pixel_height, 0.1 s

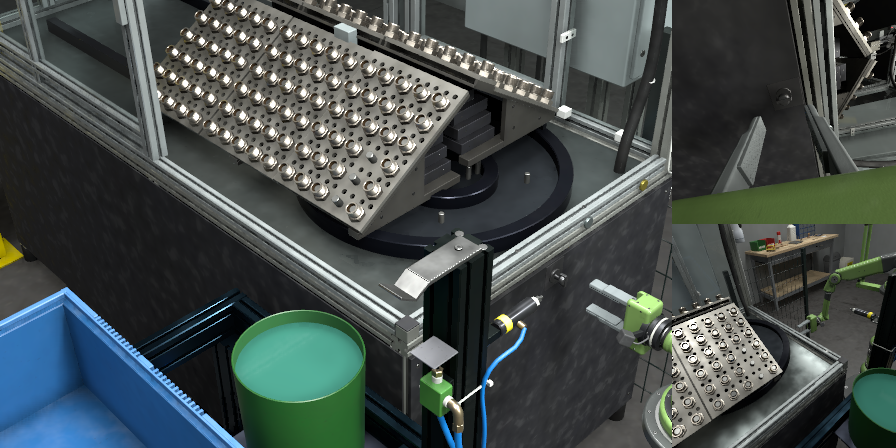R 451 1253 1479, -67 0 74, -1 -100 0, 52. Camera 1351, -2 58 81, 100 4 0

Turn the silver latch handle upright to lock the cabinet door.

done
